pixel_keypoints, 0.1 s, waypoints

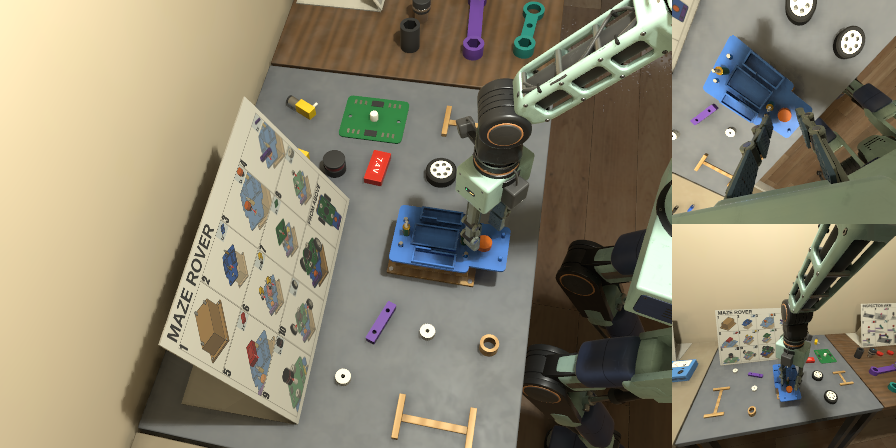R 235 7 1178, 8 52 85, 76 -58 28, 43. Base. Camera 1140, -8 -52 -85

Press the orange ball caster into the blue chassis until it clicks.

R655448509635528507661493508
